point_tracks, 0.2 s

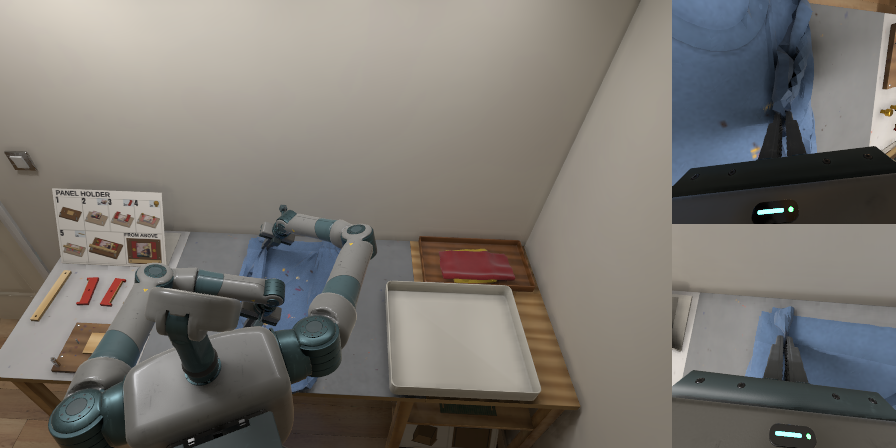R -287 90 1781, -45 37 81, 88 31 35, 5. L -308 370 1497, -45 62 64, -89 -35 -29, 8. Base. Camera 1349, 2 -71 -70
0: (274.7, 234.7, 1.683)
1: (261.8, 244.1, 1.776)
2: (267.6, 245.9, 1.785)
10: (257.0, 313.8, 1.420)
11: (241.3, 329.8, 1.493)
12: (249.0, 332.0, 1.501)
base: (0.000, 0.000, 0.000)

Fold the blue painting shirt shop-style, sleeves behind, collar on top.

0: (275.1, 235.4, 1.685)
1: (262.3, 244.9, 1.779)
2: (267.7, 246.5, 1.787)
10: (257.6, 314.4, 1.422)
11: (242.2, 330.4, 1.495)
12: (249.2, 332.4, 1.503)
